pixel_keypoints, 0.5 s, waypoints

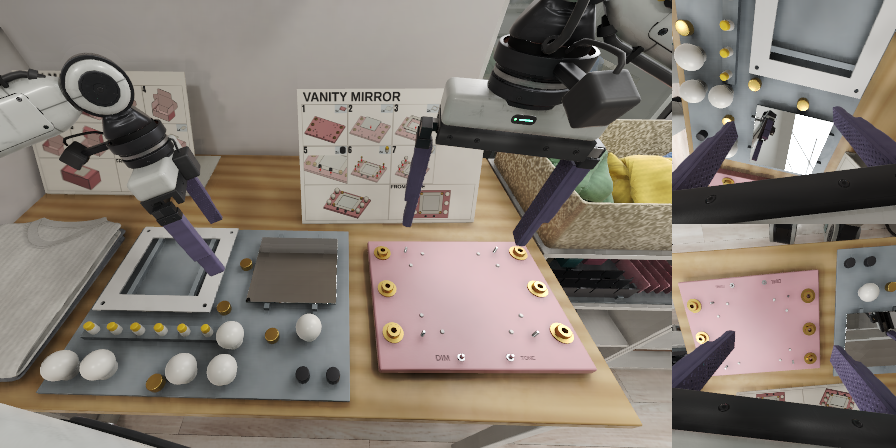R 164 0 368, 0 69 73, -97 -17 16, 128. L -212 26 499, 22 71 67, -32 -59 74, 128. Base. Camera 514, 0 -69 -73

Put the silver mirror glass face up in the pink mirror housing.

R665372500 L370424508406465511382557531 B500500500
